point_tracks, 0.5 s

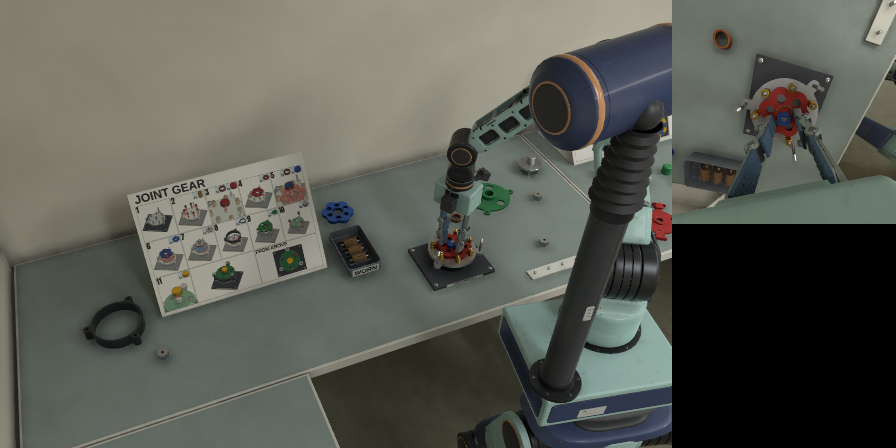R 286 39 1652, 2 73 68, 78 41 -47, 34. Base. Camera 1224, -2 -74 -67
0: (455.6, 202.2, 1.570)
1: (441.4, 234.4, 1.664)
2: (460.3, 243.6, 1.639)
base: (0.000, 0.000, 0.000)

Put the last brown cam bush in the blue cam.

0: (459.1, 177.2, 1.559)
1: (445.6, 210.2, 1.655)
2: (462.9, 220.7, 1.626)
